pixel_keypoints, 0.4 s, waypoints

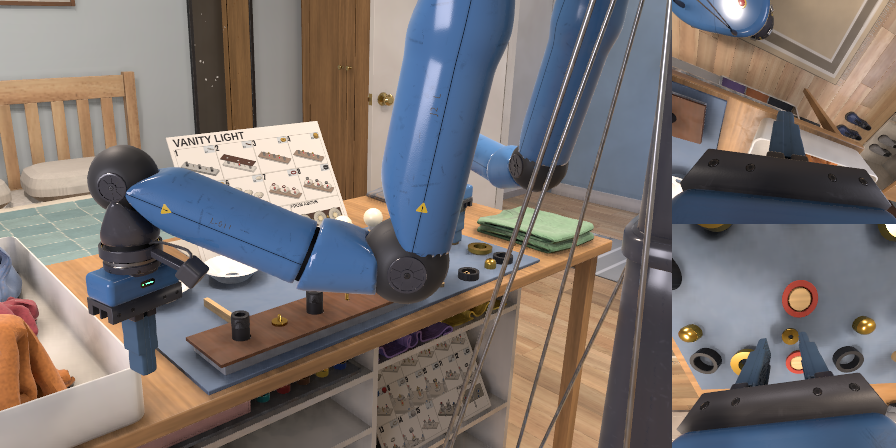R 258 24 1478, 0 95 30, -74 -21 64, 41. L -231 164 761, 0 95 30, -61 24 -75, 0. Base. Camera 1319, 0 -95 -31

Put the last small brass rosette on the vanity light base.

R610440504618518505596511503 L298563500 B500500500
